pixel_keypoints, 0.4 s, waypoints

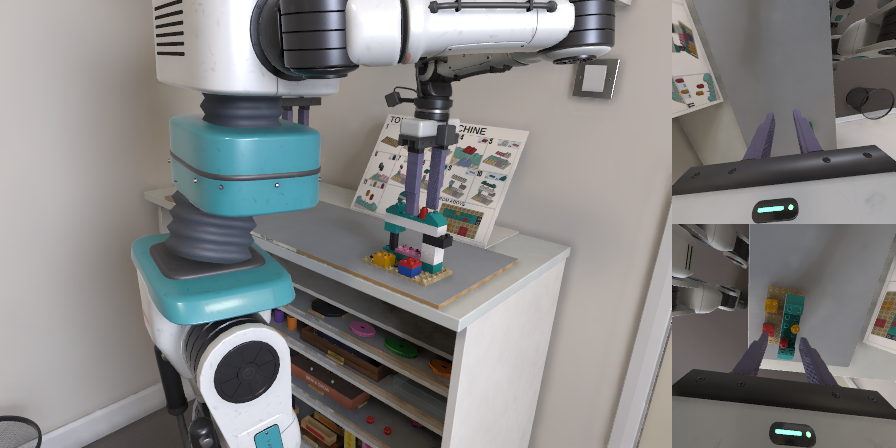R 167 -36 964, -5 95 30, 70 -18 69, 58. L -104 -180 1260, -5 95 31, -72 18 -67, 34. Base. Camera 395, 5 -95 -30

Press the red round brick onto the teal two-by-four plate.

R596352488578450488600442489 L459321500450394500466391500
